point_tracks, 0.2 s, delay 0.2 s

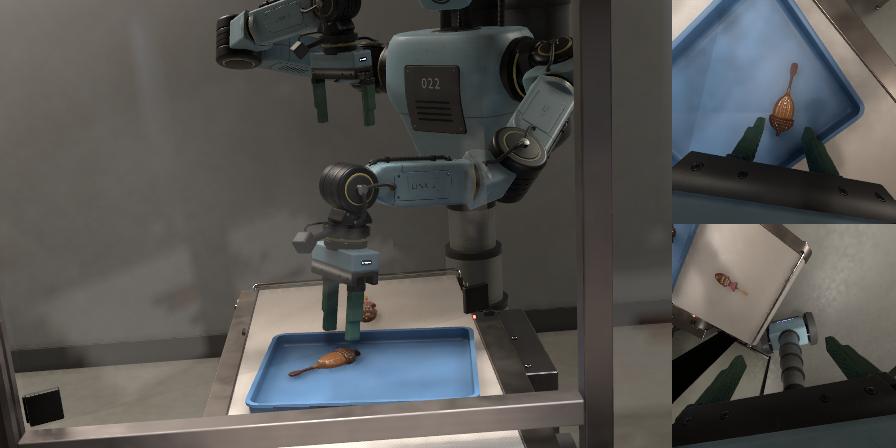R 17 -196 1685, 8 96 26, -70 -12 70, 110. L 7 152 1350, -5 99 13, -53 -14 84, 52. Camera 547, -8 -96 -26
0: (338.9, 50.8, 1.654)
1: (370.1, 118.2, 1.639)
2: (319.9, 115.1, 1.730)
10: (344.4, 245.8, 1.334)
11: (327.2, 320.5, 1.380)
12: (353.3, 331.8, 1.320)

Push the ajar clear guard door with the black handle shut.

0: (339.3, 50.8, 1.654)
1: (370.4, 118.3, 1.639)
2: (320.2, 115.1, 1.730)
10: (366.3, 218.5, 1.384)
11: (356.3, 299.0, 1.401)
12: (383.4, 296.9, 1.341)
